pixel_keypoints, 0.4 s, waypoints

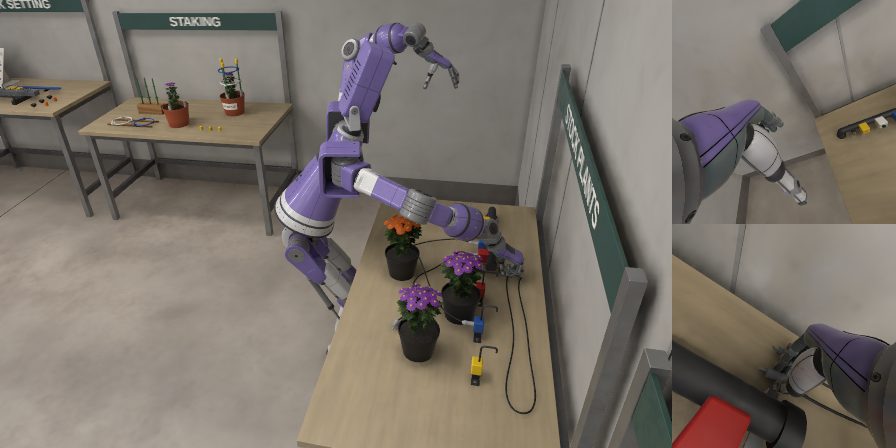R 617 173 1910, 5 79 61, 98 9 -20, 10, tips 14 31 125, 24 56 126, 6 57 125, -10 40 66. L 409 -541 2092, 5 84 54, -100 2 6, 96, tips 15 12 123, 21 -106 124, 4 -106 125, -13 -107 122. Base. Camera 1231, -5 -84 -54

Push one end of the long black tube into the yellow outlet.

R675533502667571501673572502t503521493i498494497m499495497r500500495 L604247500 B500500500
